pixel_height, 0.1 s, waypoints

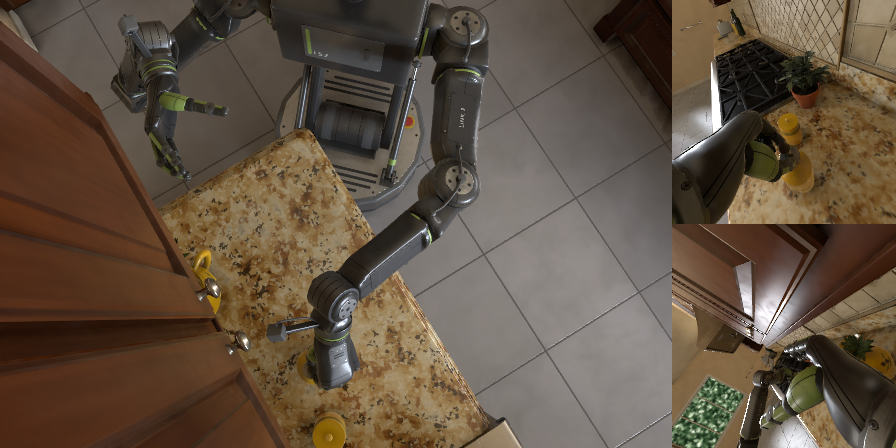R -227 963 278, 84 -13 -52, -53 -1 -85, 96, tips 15 -12 123, 21 106 124, 4 106 125, -13 107 122, -28 104 102. L -53 1164 -99, -33 93 -14, -37 0 93, 2, tips 15 -33 125, 16 -57 126, 6 -44 74, -10 -40 66, -22 -39 60. Camera 1372, -1 99 15, 100 1 0

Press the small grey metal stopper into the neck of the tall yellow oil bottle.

R200140408 L313369201500500500498t501484495i502513495m500500498r500500498l501500498
